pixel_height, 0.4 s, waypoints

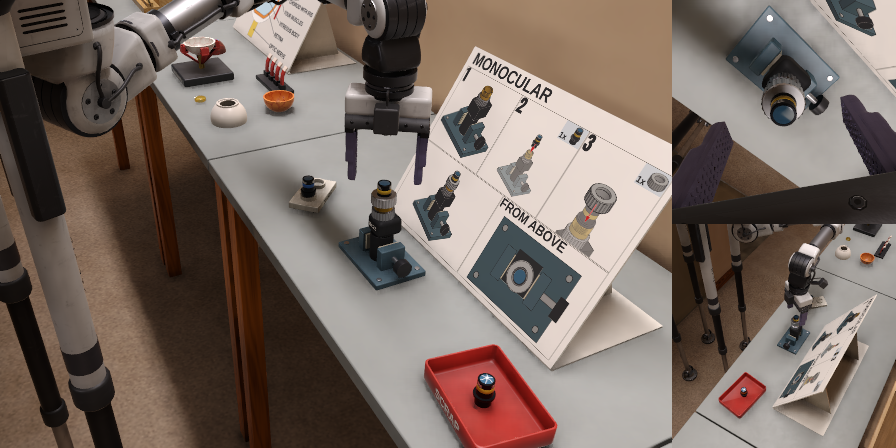R 71 458 846, 0 100 0, 99 0 -14, 81. Base. Camera 613, 0 54 84, 100 -1 0

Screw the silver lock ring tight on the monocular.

R371149215500500500526
